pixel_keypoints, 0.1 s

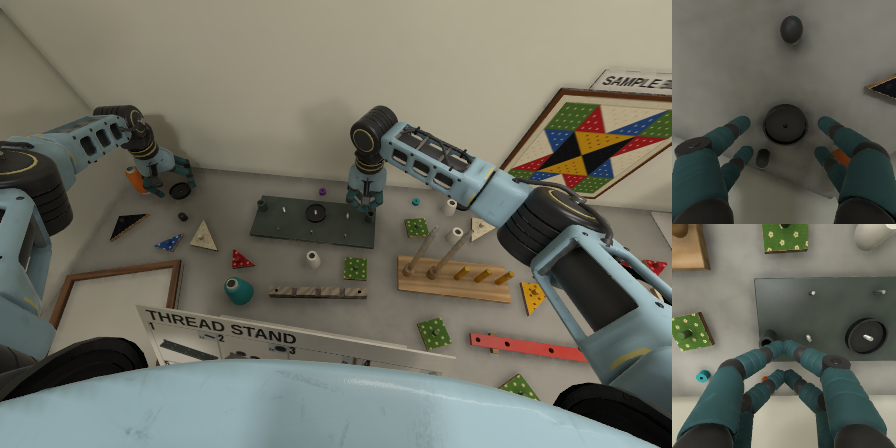R 70 -56 664, 0 51 86, -99 -10 6, 0, tips 18 -6 130, 19 5 130, -19 6 131, -19 -5 131. L -460 -115 749, -3 45 89, -91 35 -21, 69, tips 19 43 131, 19 -43 131, -19 -43 131, -19 43 131. Base. Head 5 59. Camera 622, 0 -51 -86

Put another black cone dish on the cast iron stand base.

R531417500t500510496i500486492m500484491r500517491 L315397502325446503354432501t500499500i500501500r500499500 B500500500
